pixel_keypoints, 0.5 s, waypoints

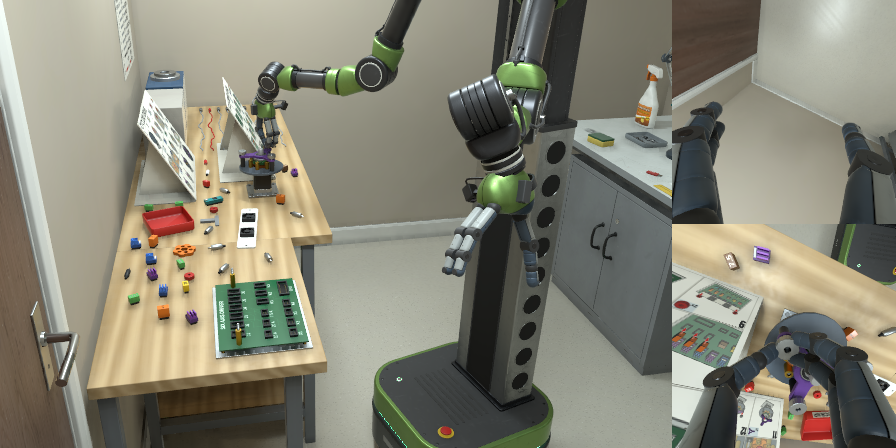R -228 -267 2175, 4 92 38, 60 29 -75, 9, tips 0 -13 144, 12 16 146, -12 10 145. L 229 68 951, -16 99 -3, 87 15 47, 126, tips 0 75 145, 12 -74 147, -12 -74 147. Base. Camera 1654, 1 -90 -43

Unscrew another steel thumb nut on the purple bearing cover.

R428324499428378497433378501t500514494i500490496m500495498 L669448500694579500617561500 B500500500
